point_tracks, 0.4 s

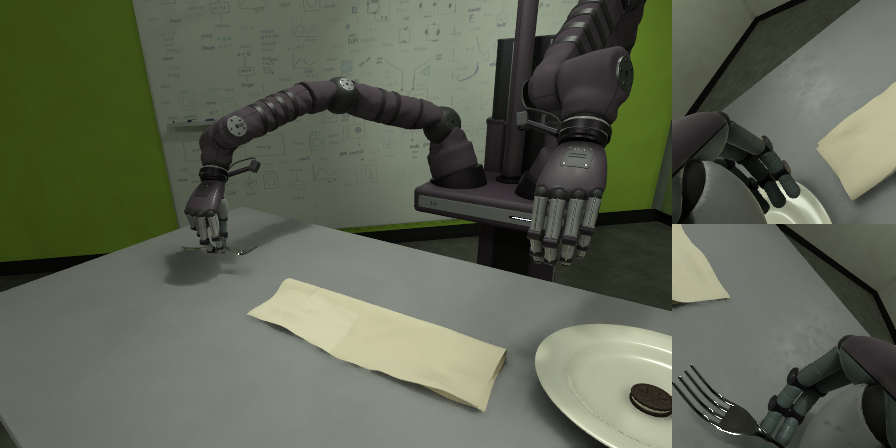R -267 52 956, 7 93 36, -19 37 -91, 2, tips 15 31 140, 23 48 141, 6 48 140, -10 36 57, -22 35 52. L 302 36 592, 5 93 36, 60 -32 73, 28, tips 15 -21 139, 21 -63 141, 4 -63 140, -13 -64 136, -28 -67 121. Camera 432, -5 -93 -36
0: (210.0, 195.7, 0.912)
1: (221.3, 243.4, 0.966)
2: (217.0, 247.4, 0.945)
3: (0.015, 0.031, 0.140)
4: (0.023, 0.048, 0.141)
5: (0.006, 0.048, 0.140)
6: (-0.010, 0.036, 0.057)
7: (-0.022, 0.035, 0.052)
10: (558.1, 165.7, 0.549)
11: (550.2, 242.4, 0.609)
12: (542.6, 254.4, 0.574)
13: (0.015, -0.021, 0.139)
14: (0.021, -0.063, 0.141)
15: (0.004, -0.063, 0.140)
16: (-0.013, -0.064, 0.136)
17: (-0.028, -0.067, 0.121)

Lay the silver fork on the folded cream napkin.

0: (217.3, 192.3, 0.886)
1: (228.5, 241.7, 0.938)
2: (224.4, 245.3, 0.920)
3: (0.016, 0.040, 0.137)
4: (0.023, 0.045, 0.139)
5: (0.006, 0.044, 0.138)
10: (558.2, 165.7, 0.549)
11: (550.3, 242.4, 0.609)
12: (542.7, 254.4, 0.574)
15: (0.004, -0.064, 0.140)
